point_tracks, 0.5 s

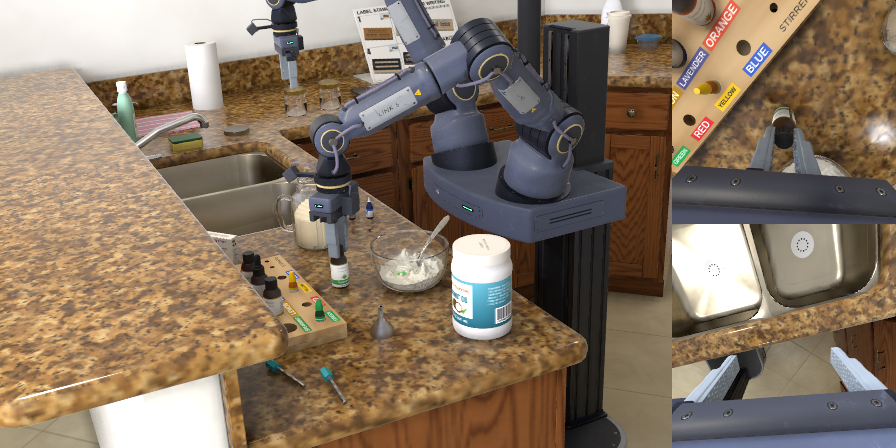R -126 -393 2362, 7 93 37, -24 -34 91, 110. L 4 46 1661, 7 93 37, 49 -35 80, 20. Base. Camera 732, -7 -93 -37
0: (284.2, 33.6, 2.318)
1: (293.3, 82.8, 2.303)
2: (283.9, 73.6, 2.421)
10: (332.6, 188.1, 1.617)
11: (342.2, 243.4, 1.677)
12: (331.9, 251.4, 1.645)
base: (0.000, 0.000, 0.000)

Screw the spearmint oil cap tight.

0: (284.0, 33.6, 2.317)
1: (293.1, 82.9, 2.303)
2: (283.7, 73.7, 2.421)
10: (333.4, 192.9, 1.621)
11: (342.9, 251.3, 1.666)
12: (332.3, 252.3, 1.665)
